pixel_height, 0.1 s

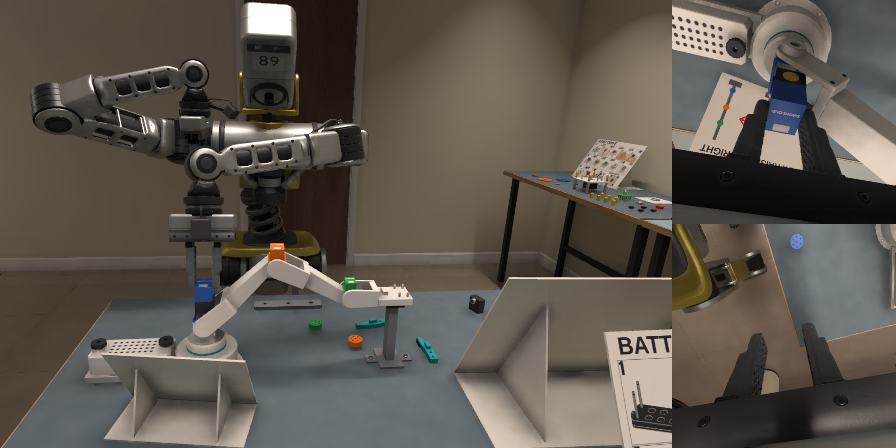R -310 186 1027, 0 100 0, 8 0 -100, 35. L -224 337 742, 3 97 -26, 99 0 13, 29. Base. Camera 513, 1 28 96, 100 -4 0

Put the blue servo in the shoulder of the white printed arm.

L203283171500500500490 B500500500
